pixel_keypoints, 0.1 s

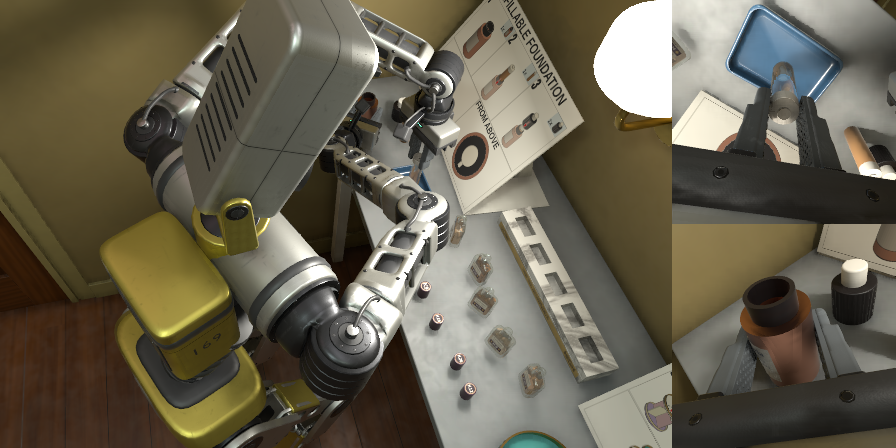R 72 -261 1264, 37 -58 72, 92 36 -17, 45. L 163 -129 1084, -5 55 83, -55 -71 44, 23. Base. Camera 943, 5 -55 -83

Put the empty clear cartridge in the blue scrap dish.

R512365500519322499541334501 L590344515576403509582414518 B500500500
